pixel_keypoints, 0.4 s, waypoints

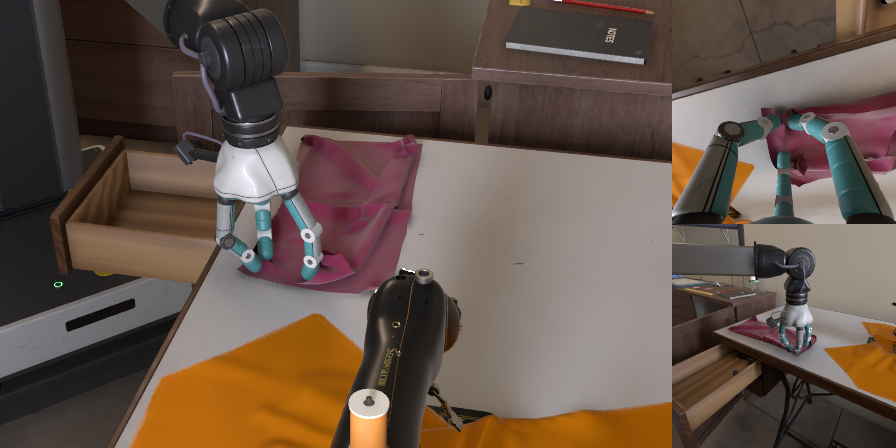R -79 35 1202, 6 85 52, 84 -33 44, 38, tips 0 -14 147, 12 7 147, -47 27 150. Camera 1458, 0 -84 -54

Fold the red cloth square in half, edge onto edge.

R420405499401562497457530502t500500500i501500500m482510498
